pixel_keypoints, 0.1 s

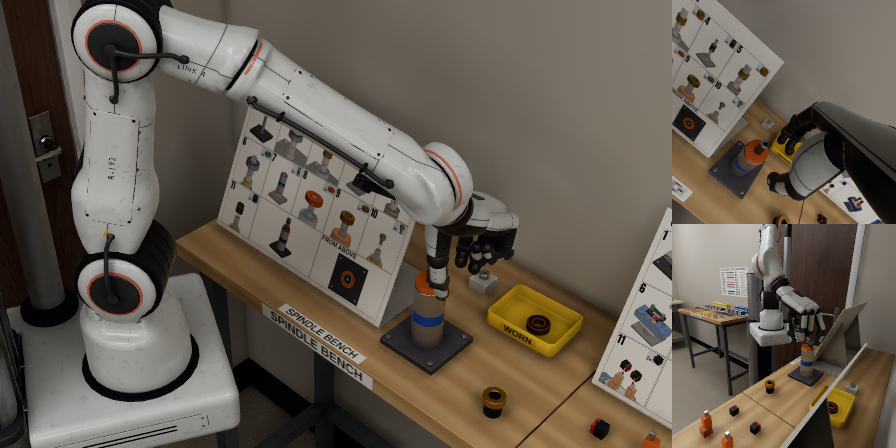R 182 76 1424, 1 79 62, 58 -51 64, 56, tips 22 28 177, 33 105 178, 9 105 178, -14 57 94, -30 55 85. Base. Camera 1078, 1 -80 -60

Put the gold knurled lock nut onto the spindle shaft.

R642505477624619479647581477t500503500i500496500m500498500r500500500l500500500 B500500500
